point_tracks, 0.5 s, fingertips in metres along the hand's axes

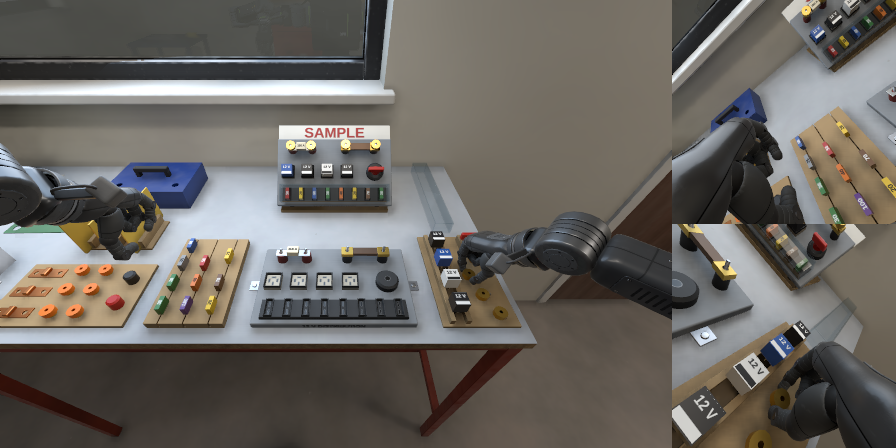R 288 106 602, 0 73 68, -34 -64 69, 7, tips 15 31 124, 16 64 125, 7 43 72, -9 40 64, -21 39 58. L -332 30 479, 0 73 68, -1 68 -73, 19, tips 17 -23 107, 17 -71 108, 6 -43 74, -10 -40 66, -21 -39 60. Base. Head 0 40. Camera 512, 0 -73 -68
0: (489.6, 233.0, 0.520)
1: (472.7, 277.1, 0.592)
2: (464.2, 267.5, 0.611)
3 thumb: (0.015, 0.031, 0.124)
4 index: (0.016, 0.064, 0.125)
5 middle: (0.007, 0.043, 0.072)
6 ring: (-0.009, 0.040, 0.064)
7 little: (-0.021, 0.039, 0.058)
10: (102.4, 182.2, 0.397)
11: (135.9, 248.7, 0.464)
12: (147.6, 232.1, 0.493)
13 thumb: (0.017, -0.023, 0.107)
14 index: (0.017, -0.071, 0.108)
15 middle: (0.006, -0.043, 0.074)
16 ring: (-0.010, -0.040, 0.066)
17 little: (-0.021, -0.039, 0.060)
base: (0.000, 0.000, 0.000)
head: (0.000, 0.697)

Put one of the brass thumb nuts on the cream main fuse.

0: (493.0, 227.0, 0.511)
1: (474.1, 271.2, 0.586)
2: (467.8, 264.1, 0.599)
3 thumb: (0.017, 0.049, 0.119)
4 index: (0.018, 0.048, 0.119)
5 middle: (0.007, 0.043, 0.067)
6 ring: (-0.010, 0.040, 0.060)
7 little: (-0.021, 0.040, 0.054)
10: (102.3, 182.2, 0.397)
11: (135.9, 248.7, 0.464)
12: (147.7, 232.1, 0.493)
14 index: (0.017, -0.070, 0.108)
